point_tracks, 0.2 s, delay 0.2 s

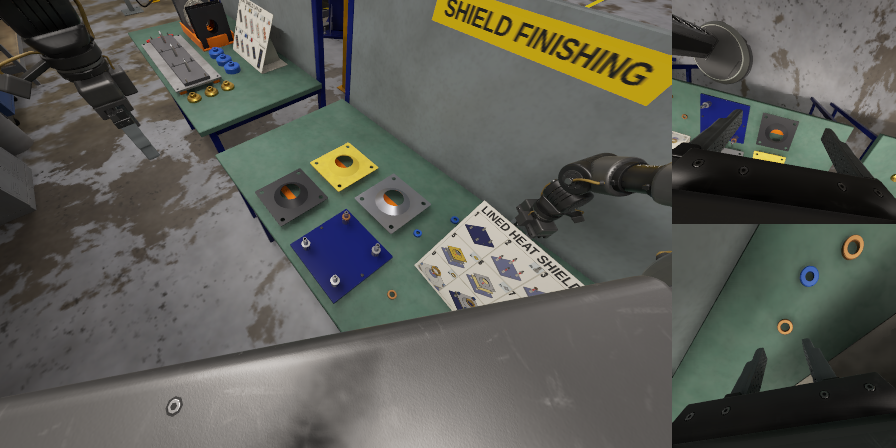R 589 34 784, 0 53 85, 0 85 -53, 50. L -388 -174 473, 0 53 85, -64 -65 41, 110. Base. Head -10 58. Camera 772, 0 -53 -85
0: (540.8, 212.8, 0.682)
1: (509.9, 224.3, 0.802)
2: (518.5, 243.0, 0.765)
10: (85.9, 70.3, 0.371)
11: (129.8, 119.8, 0.500)
12: (150.2, 152.5, 0.447)
base: (0.000, 0.000, 0.000)
head: (-0.174, 1.012)

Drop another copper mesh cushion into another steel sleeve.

0: (544.1, 215.3, 0.681)
1: (512.8, 226.4, 0.801)
2: (521.4, 245.2, 0.764)
10: (85.6, 70.4, 0.372)
11: (129.5, 119.8, 0.500)
12: (149.9, 152.5, 0.447)
